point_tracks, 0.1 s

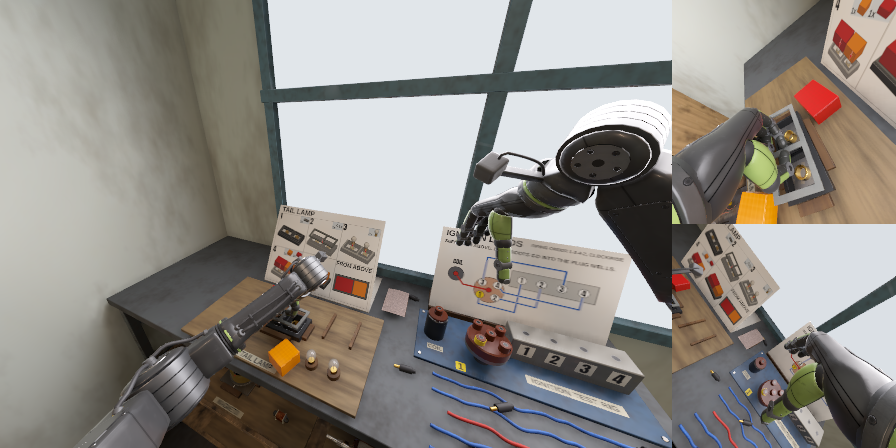R 257 56 399, 0 91 40, -1 -40 91, 96, tips 15 -12 123, 21 106 124, 4 106 125, -13 107 122, -28 104 102. L -149 262 645, 1 88 47, 93 16 -32, 0, tips 17 -35 106, 19 -54 108, 6 -44 67, -10 -41 60, -22 -41 54. Base. Camera 558, 0 -91 -41
0: (499.6, 188.9, 0.350)
1: (502.0, 274.7, 0.346)
2: (462.2, 239.3, 0.452)
3: (0.015, -0.012, 0.123)
4: (0.021, 0.106, 0.124)
5: (0.004, 0.106, 0.125)
6: (-0.013, 0.107, 0.122)
7: (-0.028, 0.104, 0.102)
10: (277.9, 282.1, 0.589)
11: (286.3, 314.8, 0.642)
12: (280.3, 312.8, 0.649)
13: (0.017, -0.035, 0.106)
14: (0.019, -0.054, 0.108)
15: (0.006, -0.044, 0.067)
16: (-0.010, -0.041, 0.060)
17: (-0.022, -0.041, 0.054)
base: (0.000, 0.000, 0.000)

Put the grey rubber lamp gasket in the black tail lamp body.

0: (499.2, 188.9, 0.350)
1: (501.6, 274.8, 0.346)
2: (462.0, 239.3, 0.452)
10: (279.0, 283.9, 0.592)
11: (287.1, 316.3, 0.645)
12: (281.1, 314.4, 0.651)
13: (0.018, -0.038, 0.105)
14: (0.020, -0.051, 0.106)
17: (-0.021, -0.040, 0.055)
